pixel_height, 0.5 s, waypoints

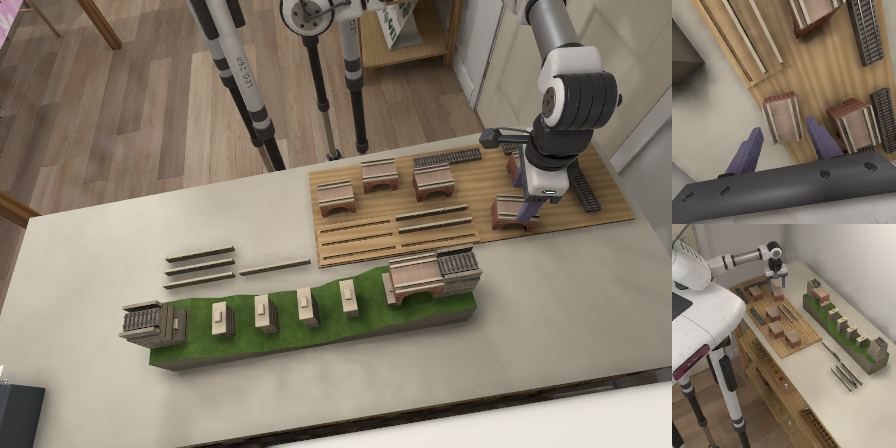R 259 588 351, 1 100 0, 13 0 99, 60. Base. Camera 670, -10 87 48, 99 12 0

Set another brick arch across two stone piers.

R516208048 B500500500
